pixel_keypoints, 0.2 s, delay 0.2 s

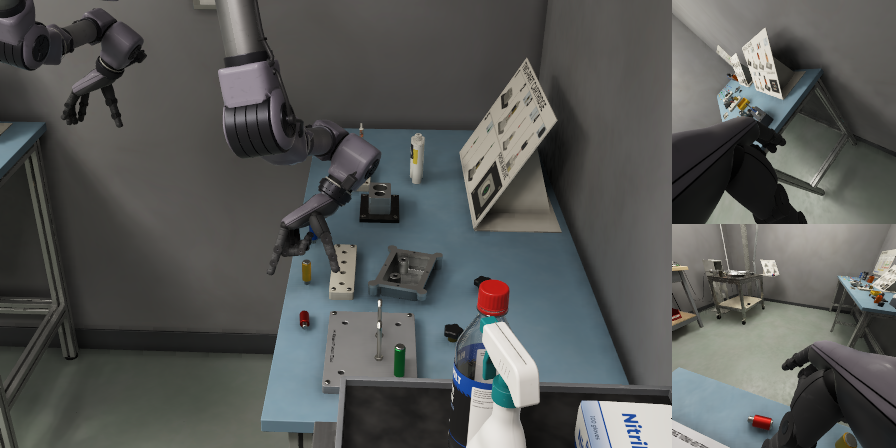R -60 79 1523, 3 100 -2, -100 3 8, 71, tips 15 -12 123, 26 104 125, 5 44 74, -11 40 66, -27 38 60. L -574 -250 2018, 0 92 39, 94 14 -33, 96, tips 15 12 123, 26 -105 124, 5 -106 125, -16 -106 122, -40 -102 103. Base. Camera 898, 0 -88 -48

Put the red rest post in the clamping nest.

R464483508486580508448581507t500516502i499490501m500500500r500500500l500500500 B500500500
